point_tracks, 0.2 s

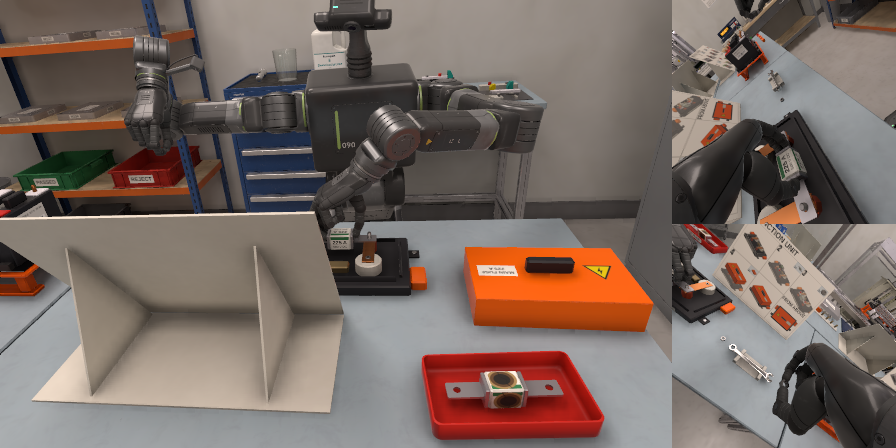R -372 -150 943, 8 88 46, -1 46 -89, 1, tips 18 35 106, 19 58 107, 7 45 62, -10 43 56, -22 42 51. L 8 15 836, 8 87 48, 99 -2 -12, 45, tips 15 -17 124, 24 -76 125, 7 -77 125, -10 -43 56, -22 -42 51. Base. Camera 467, -8 -88 -46
0: (148.4, 97.5, 0.888)
1: (165.4, 152.1, 0.953)
2: (161.8, 155.3, 0.934)
3: (0.018, 0.035, 0.106)
4: (0.019, 0.058, 0.107)
5: (0.007, 0.045, 0.062)
6: (-0.010, 0.043, 0.056)
7: (-0.022, 0.042, 0.051)
10: (333.9, 172.8, 0.778)
11: (355.8, 230.3, 0.832)
12: (322.4, 231.0, 0.840)
13: (0.015, -0.017, 0.124)
14: (0.024, -0.076, 0.125)
15: (0.007, -0.077, 0.125)
16: (-0.010, -0.043, 0.056)
17: (-0.022, -0.042, 0.051)
base: (0.000, 0.000, 0.000)

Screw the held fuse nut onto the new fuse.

0: (148.3, 97.5, 0.888)
1: (165.2, 152.3, 0.952)
2: (161.9, 155.3, 0.934)
3: (0.019, 0.042, 0.103)
4: (0.020, 0.052, 0.104)
5: (0.007, 0.044, 0.063)
7: (-0.021, 0.041, 0.051)
10: (333.9, 173.1, 0.778)
11: (352.1, 230.6, 0.833)
12: (326.2, 231.2, 0.839)
13: (0.016, -0.029, 0.122)
14: (0.024, -0.070, 0.124)
15: (0.006, -0.071, 0.124)
16: (-0.011, -0.043, 0.055)
17: (-0.021, -0.041, 0.052)
